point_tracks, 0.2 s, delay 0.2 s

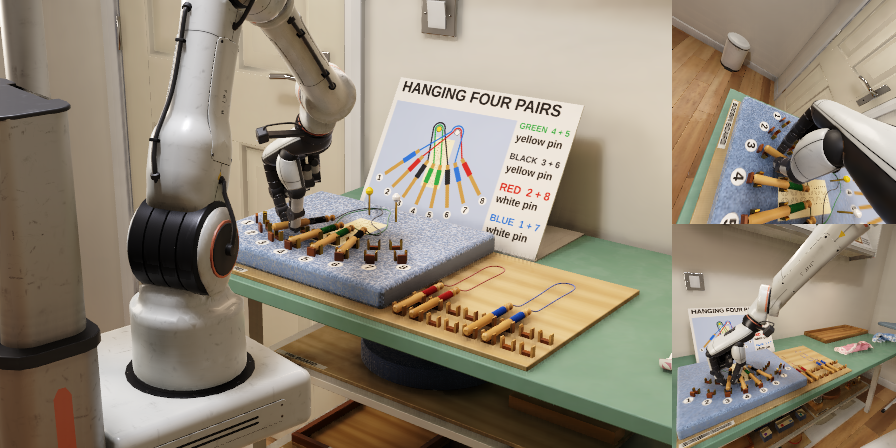R -82 -9 1944, 6 93 36, -47 -29 83, 0, tips 21 53 177, 23 82 179, 9 63 89, -14 60 80, -31 59 72. Camera 713, 0 -94 -33
0: (284.1, 154.4, 1.900)
1: (291.9, 219.4, 1.935)
2: (287.1, 216.3, 1.952)
3: (0.021, 0.053, 0.177)
4: (0.023, 0.082, 0.179)
5: (0.009, 0.063, 0.089)
6: (-0.014, 0.060, 0.080)
7: (-0.031, 0.059, 0.072)

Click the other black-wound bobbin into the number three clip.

0: (284.3, 157.9, 1.903)
1: (292.1, 222.7, 1.938)
2: (287.2, 219.5, 1.955)
3: (0.024, 0.068, 0.172)
4: (0.025, 0.066, 0.173)
5: (0.009, 0.064, 0.089)
6: (-0.015, 0.061, 0.079)
7: (-0.030, 0.059, 0.073)
